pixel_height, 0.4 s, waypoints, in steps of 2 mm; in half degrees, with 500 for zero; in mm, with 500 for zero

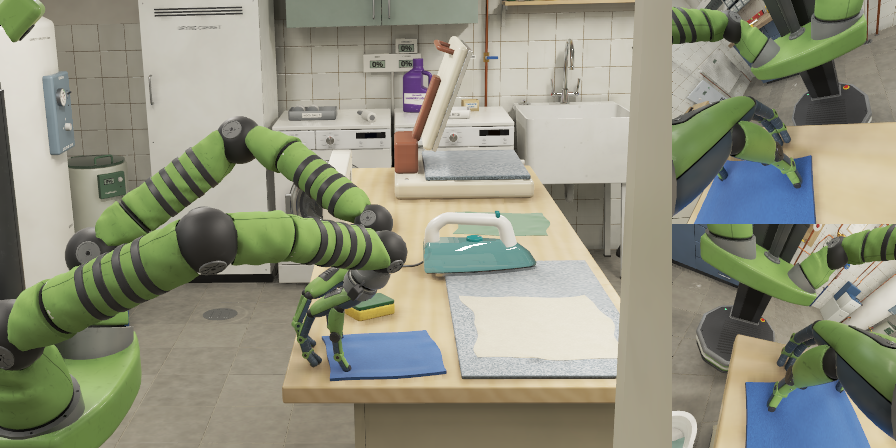R -29 722 1720, -1 100 1, -90 -1 44, 49, tips 15 9 146, 23 73 144, 6 73 144. L -43 722 1851, -1 100 0, 88 1 47, 49, tips 16 -8 146, 23 -72 143, 6 -73 143. Camera 1621, -1 25 97, 100 3 0

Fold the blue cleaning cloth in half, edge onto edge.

R304368446499503500501t502499499i500500500m500500499 L305342446500504499489t498498499i500500500m500500500
